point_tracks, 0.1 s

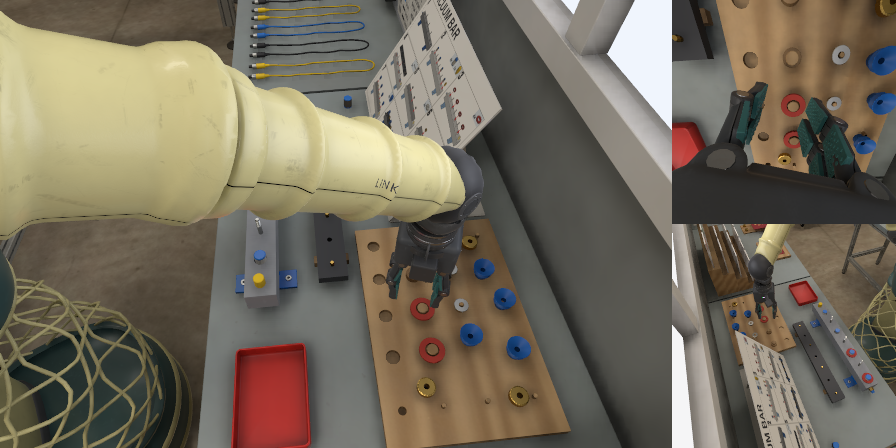R 125 93 672, 2 60 80, 97 19 -17, 51. Camera 668, -3 -60 -80
0: (427.2, 239.5, 0.576)
1: (393.1, 278.5, 0.678)
2: (438.7, 288.1, 0.666)

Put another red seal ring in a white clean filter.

0: (436.4, 257.0, 0.585)
1: (401.9, 292.9, 0.688)
2: (446.9, 302.7, 0.675)
